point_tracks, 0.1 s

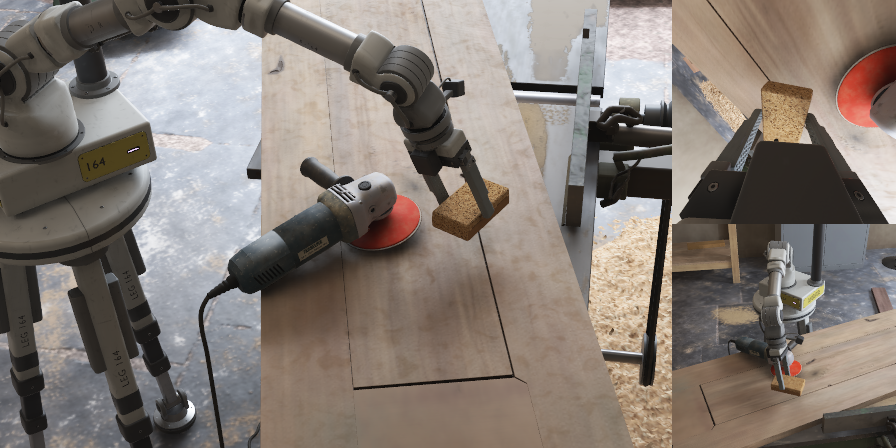R 186 -28 1616, 40 68 61, -73 -17 66, 64. Camera 1092, -7 -79 -61
0: (435.5, 143.2, 1.542)
1: (488.1, 208.2, 1.588)
2: (440.9, 199.1, 1.644)

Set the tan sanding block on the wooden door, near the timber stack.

0: (421.4, 166.5, 1.501)
1: (471.1, 236.8, 1.542)
2: (433.8, 224.1, 1.597)
